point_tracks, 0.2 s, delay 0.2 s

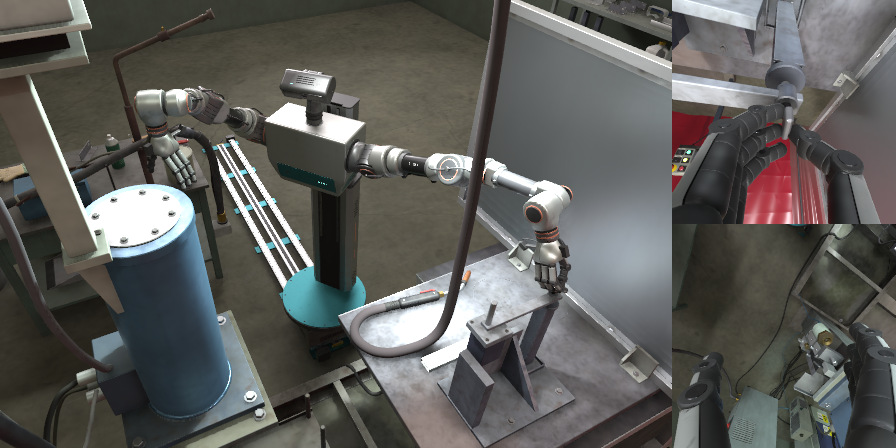R -504 -148 1529, 0 76 65, 88 31 -36, 126, tips 0 -75 145, 23 74 147, 0 74 147, -23 74 147. L 616 172 1403, 31 91 29, 82 -41 40, 3, tips 0 13 145, 23 -8 146, 0 -8 147, -23 -2 144. Base. Camera 1528, 0 -76 -65
0: (159.4, 139.6, 1.451)
1: (150.1, 167.6, 1.555)
2: (187.1, 180.7, 1.503)
3: (0.000, -0.075, 0.145)
4: (0.023, 0.074, 0.147)
5: (0.000, 0.074, 0.147)
6: (-0.023, 0.074, 0.147)
10: (548.9, 246.3, 1.368)
11: (559.6, 283.0, 1.408)
12: (554.2, 286.8, 1.398)
13: (0.000, 0.013, 0.145)
14: (0.023, -0.008, 0.146)
15: (0.000, -0.008, 0.147)
16: (-0.023, -0.002, 0.144)
base: (0.000, 0.000, 0.000)

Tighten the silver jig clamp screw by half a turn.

0: (159.1, 139.7, 1.451)
1: (149.8, 167.7, 1.555)
2: (186.8, 180.8, 1.503)
10: (546.0, 247.2, 1.368)
11: (557.4, 285.3, 1.400)
12: (549.8, 286.7, 1.406)
13: (0.000, 0.000, 0.139)
14: (0.023, -0.002, 0.144)
15: (0.000, -0.003, 0.144)
